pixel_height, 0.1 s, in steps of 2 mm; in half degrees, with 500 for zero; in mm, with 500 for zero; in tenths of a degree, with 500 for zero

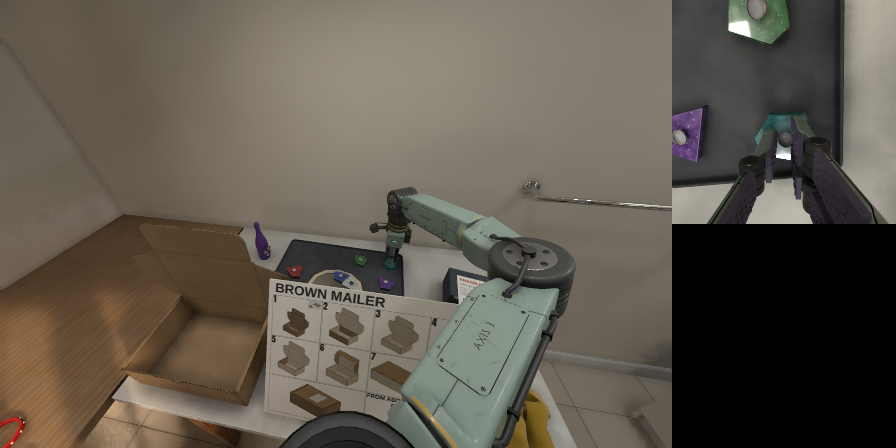R 194 586 556, 1 100 0, 30 0 95, 12. Base. Camera 1361, 0 61 79, 100 0 0

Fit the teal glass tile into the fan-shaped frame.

R389259387499501500498 B500500500
